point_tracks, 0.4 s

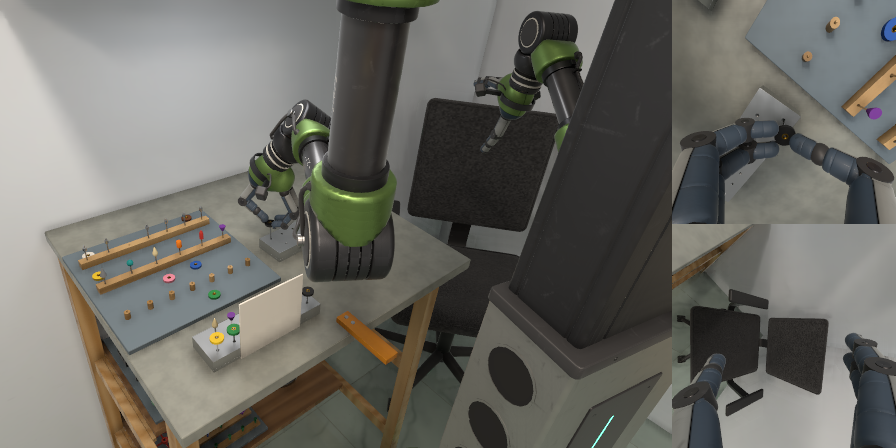R 327 -239 1073, -21 12 97, 0 -99 12, 126, tips 0 -75 146, 12 74 147, -12 74 147. L -134 -1 1003, -8 83 55, -97 -19 14, 10, tips 0 14 128, 12 -14 131, -12 -11 131. Base. Camera 629, 9 -83 -55
0: (515.0, 93.7, 0.957)
1: (485.2, 146.5, 1.065)
2: (482.6, 82.1, 1.082)
3: (0.000, -0.075, 0.146)
4: (0.012, 0.074, 0.147)
5: (-0.012, 0.074, 0.147)
10: (270.5, 170.8, 0.936)
11: (263.0, 221.3, 1.005)
12: (276.7, 224.1, 1.001)
13: (0.000, 0.014, 0.128)
14: (0.012, -0.014, 0.131)
15: (-0.012, -0.011, 0.131)
base: (0.000, 0.000, 0.000)

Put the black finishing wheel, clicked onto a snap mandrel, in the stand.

0: (514.9, 93.8, 0.957)
1: (485.2, 146.5, 1.065)
2: (482.6, 82.1, 1.082)
10: (270.1, 175.6, 0.942)
11: (264.9, 226.0, 1.009)
12: (274.2, 227.9, 1.007)
13: (0.000, 0.011, 0.127)
14: (0.012, -0.011, 0.130)
15: (-0.012, -0.009, 0.130)
